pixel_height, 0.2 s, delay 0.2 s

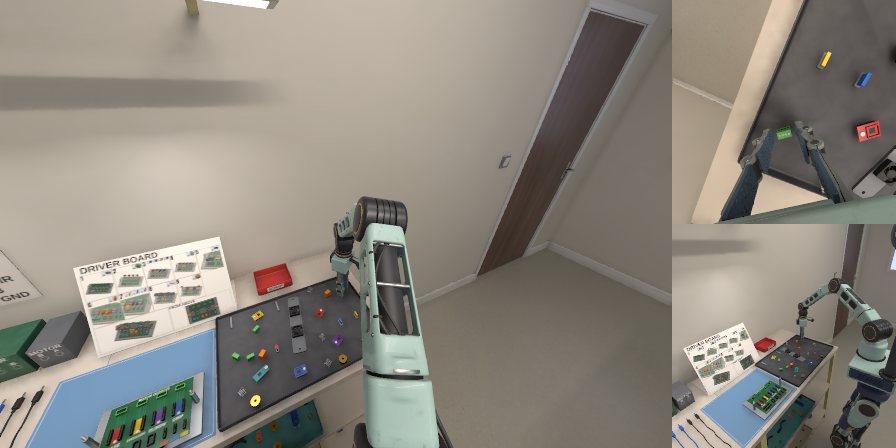R 28 704 675, 0 100 1, -41 0 -91, 38. Base. Camera 742, 0 51 86, 100 0 0

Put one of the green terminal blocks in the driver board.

R342286038500500500462 B500500500
